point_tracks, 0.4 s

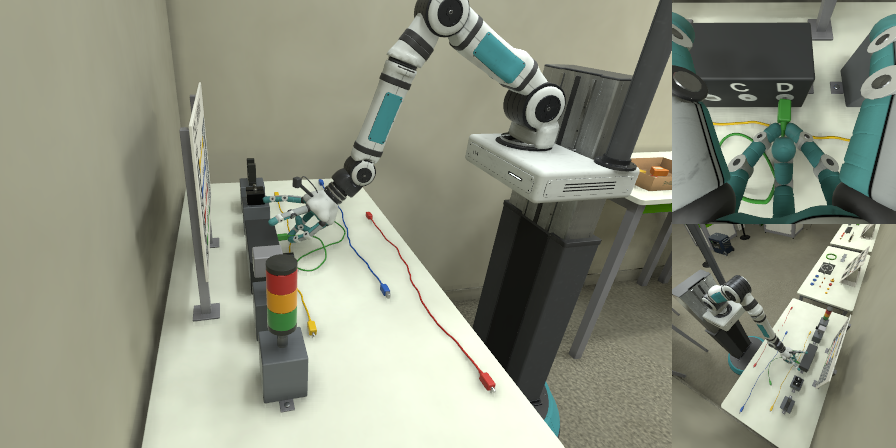R -119 31 1125, -72 68 16, 39 20 90, 82, tips 0 -119 127, 112 -36 129, 5 6 146, 12 -17 93, -9 -3 146. Base. Camera 597, 5 -89 -46
0: (322.5, 203.7, 1.107)
1: (280.9, 230.9, 1.079)
2: (299.4, 237.7, 1.171)
3: (0.000, -0.119, 0.127)
4: (0.112, -0.036, 0.129)
5: (0.005, 0.006, 0.146)
6: (0.012, -0.017, 0.093)
7: (-0.009, -0.003, 0.146)
base: (0.000, 0.000, 0.000)

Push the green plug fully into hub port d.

0: (321.9, 203.6, 1.108)
1: (280.6, 230.8, 1.081)
2: (298.7, 237.5, 1.172)
3: (0.000, -0.118, 0.127)
4: (0.112, -0.036, 0.130)
5: (-0.005, -0.002, 0.138)
6: (0.012, -0.017, 0.094)
7: (0.002, 0.003, 0.138)
